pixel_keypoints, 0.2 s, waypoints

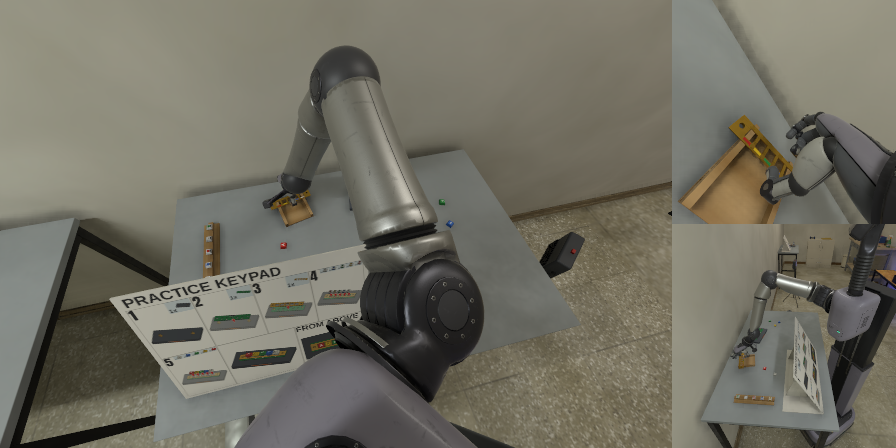R -145 -87 796, 0 51 86, -44 -78 45, 30, tips 13 10 91, 13 69 92, 5 36 62, -8 34 55. Base. Head -50 60. Camera 676, 0 -51 -86

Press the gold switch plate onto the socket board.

R446420512455466514450452508t500503500i500497499m500500500r500500500 B500500500
